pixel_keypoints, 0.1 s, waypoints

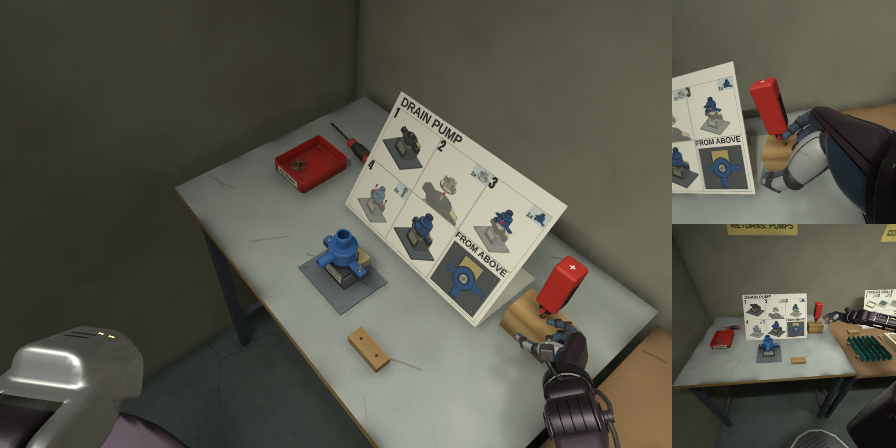R 332 176 810, -33 -20 92, 91 -32 26, 35, tips 13 6 104, 13 71 105, 5 36 62, -8 33 55, -18 33 50. Base. Camera 891, 0 -64 -77

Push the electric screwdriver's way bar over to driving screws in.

R797708486719666488744650487t500500500i500500500m500500500r500500500l500500500 B500499500
